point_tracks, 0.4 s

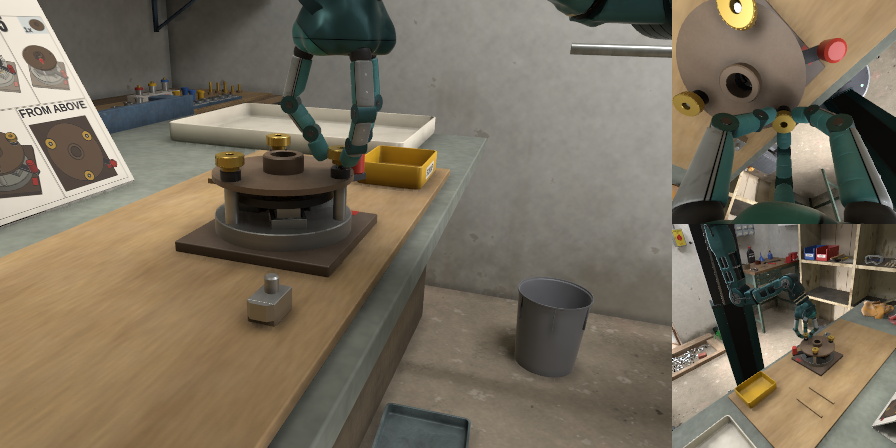R 5 -78 573, -2 94 33, 99 7 -13, 22, tips 0 -19 152, 16 9 152, -17 10 152. Base. Camera 237, 2 -94 -34
0: (343.6, 22.4, 0.533)
1: (320.1, 145.6, 0.576)
2: (360.5, 147.7, 0.571)
3: (0.000, -0.019, 0.152)
4: (0.016, 0.009, 0.152)
5: (-0.017, 0.010, 0.152)
base: (0.000, 0.000, 0.000)

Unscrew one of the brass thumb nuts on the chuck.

0: (344.4, 19.1, 0.532)
1: (320.5, 141.6, 0.580)
2: (361.8, 146.3, 0.563)
3: (0.000, -0.022, 0.152)
4: (0.017, 0.010, 0.152)
5: (-0.020, 0.011, 0.153)
